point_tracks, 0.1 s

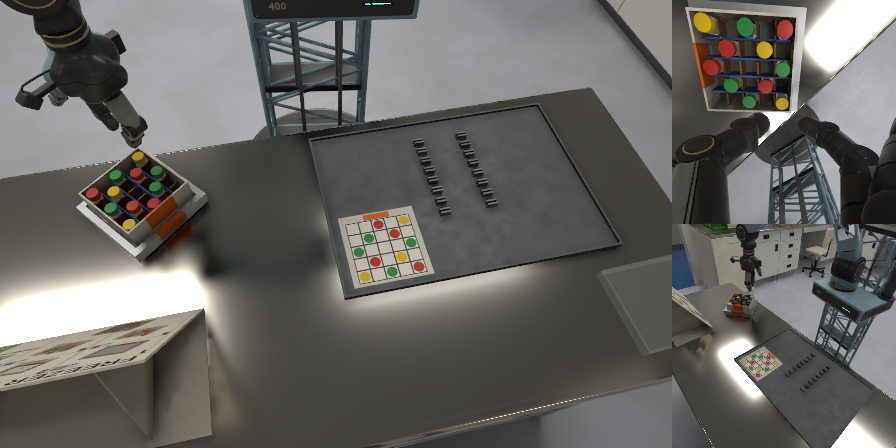R -364 -162 759, -3 49 87, -79 -55 28, 31, tips 0 -28 176, 30 123 159, 0 26 178, -30 125 157. Camera 1583, 0 -51 -86
0: (87.4, 71.1, 0.654)
1: (129.4, 134.3, 0.751)
2: (109.3, 119.5, 0.766)
3: (0.000, -0.028, 0.176)
4: (0.030, 0.123, 0.159)
5: (0.000, 0.026, 0.178)
6: (-0.030, 0.125, 0.157)

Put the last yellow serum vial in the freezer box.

0: (87.3, 70.9, 0.654)
1: (129.8, 133.8, 0.752)
2: (109.2, 119.6, 0.766)
3: (0.000, -0.029, 0.176)
4: (0.030, 0.125, 0.157)
